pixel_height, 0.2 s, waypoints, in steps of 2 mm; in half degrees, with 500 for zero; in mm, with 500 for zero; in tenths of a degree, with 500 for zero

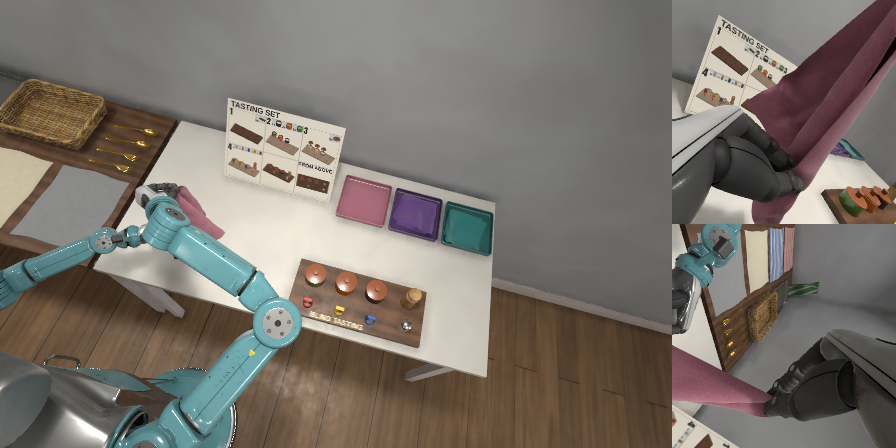R -325 801 486, 22 62 76, -96 -1 28, 0, tips 16 39 126, 22 48 125, 7 46 125. L -344 1050 470, 91 26 -33, -34 0 -94, 0, tips 15 -39 125, 21 -51 126, 5 -46 123. Base. Camera 2051, 9 89 46, 100 -10 0

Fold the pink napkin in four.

R173190624498507505501t502533486i497482492m498492495 L184236501502499504500t503469485i498522490m500504497 B500500500
